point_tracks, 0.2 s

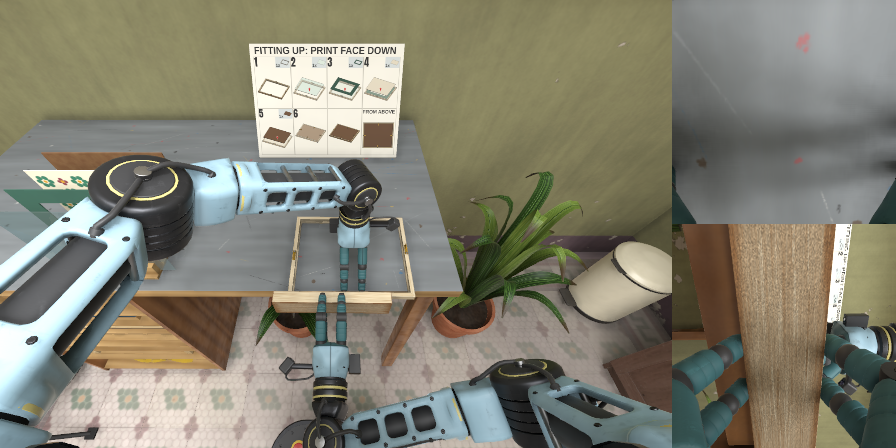R -8 168 586, 1 -78 62, 0 -62 -78, 47, tips 19 -32 131, 19 32 130, -19 32 131, -19 -32 131. L 36 70 669, 0 62 78, -1 78 -62, 112, tips 19 91 116, 19 -87 118, -19 -87 119, -19 91 116. Base. Head 0 51. Camera 1431, 0 -62 -78
0: (329.6, 370.8, 0.512)
1: (331.4, 312.0, 0.613)
2: (330.9, 298.8, 0.560)
3: (0.019, -0.032, 0.131)
4: (0.019, 0.032, 0.130)
5: (-0.019, 0.032, 0.131)
6: (-0.019, -0.032, 0.131)
10: (353.0, 220.8, 0.575)
11: (351.4, 278.9, 0.629)
12: (350.0, 230.5, 0.710)
13: (0.019, 0.091, 0.116)
14: (0.019, -0.087, 0.118)
15: (-0.019, -0.087, 0.119)
16: (-0.019, 0.091, 0.116)
base: (0.000, 0.000, 0.000)
head: (-0.002, 0.898)

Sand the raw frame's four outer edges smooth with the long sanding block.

0: (338.6, 367.5, 0.514)
1: (338.5, 308.3, 0.609)
2: (338.8, 297.7, 0.568)
3: (0.019, -0.011, 0.126)
4: (0.018, -0.003, 0.118)
5: (-0.020, -0.003, 0.118)
6: (-0.020, 0.004, 0.118)
10: (352.6, 224.1, 0.580)
11: (351.1, 281.2, 0.634)
12: (349.6, 232.7, 0.715)
13: (0.020, 0.113, 0.085)
14: (0.019, -0.118, 0.071)
15: (-0.019, -0.118, 0.072)
16: (-0.019, 0.118, 0.072)
head: (-0.004, 0.896)
